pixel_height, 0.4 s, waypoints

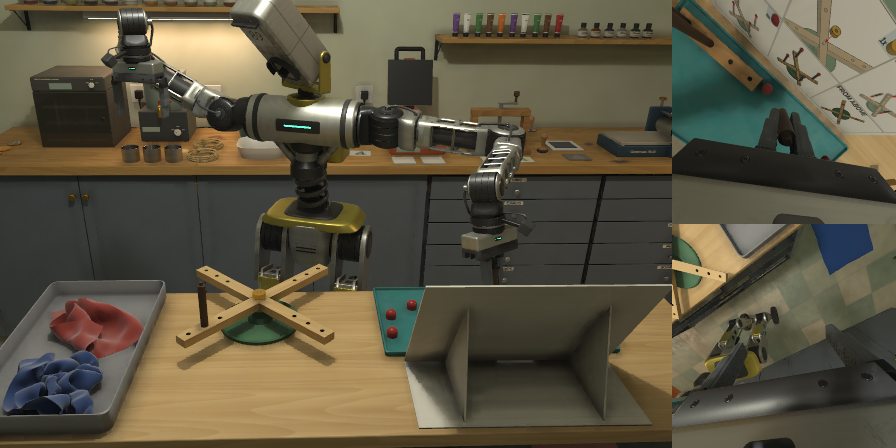R -470 353 1475, 0 100 0, -97 0 26, 110. L 330 618 1087, 14 97 -21, -85 0 -53, 15. Base. Camera 761, 0 40 92, 100 -1 0

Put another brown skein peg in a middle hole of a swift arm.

R142110408 L421285149500500500485 B500500500
